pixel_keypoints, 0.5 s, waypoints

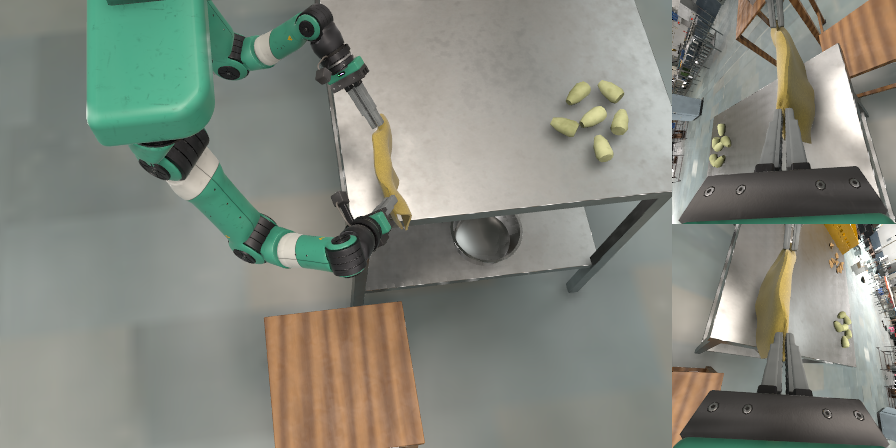R 109 -45 1508, 37 -42 83, 78 -33 -52, 4. L 85 -221 1583, 53 79 31, -79 33 52, 4. Base. Camera 2316, 1 -39 -92

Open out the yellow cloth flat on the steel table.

R515509504536471500543466501 L494280504524351500530345501
